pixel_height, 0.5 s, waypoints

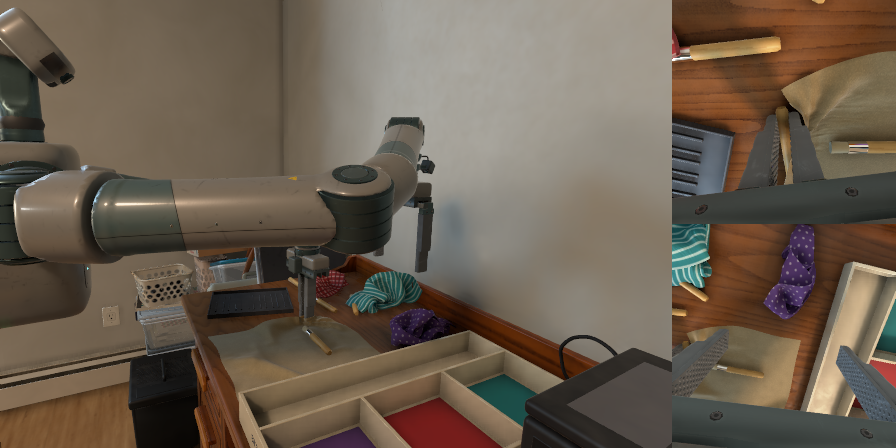R 138 221 808, 0 100 0, 52 0 -85, 128. L -67 410 928, -1 100 0, 59 0 -81, 13. Base. Camera 423, 0 18 98, 100 -2 0

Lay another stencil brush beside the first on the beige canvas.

R397257202500500500500 L307308024500537499496
